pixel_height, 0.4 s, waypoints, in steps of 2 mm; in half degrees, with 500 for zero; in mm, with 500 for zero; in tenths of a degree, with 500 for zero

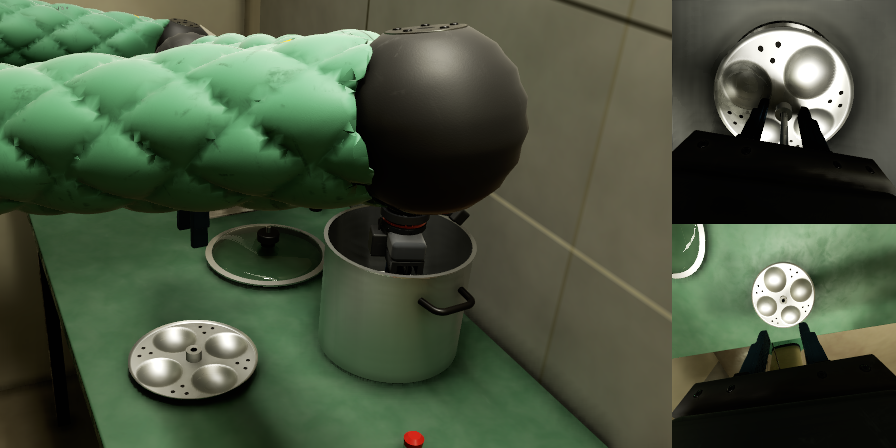R -150 484 892, 0 100 0, 48 0 -88, 42. L 132 626 982, -1 100 0, 10 0 -99, 42. Base. Camera 1485, 3 46 89, 100 -7 0

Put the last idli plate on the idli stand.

R191228501 L397199508500499500500 B500500500
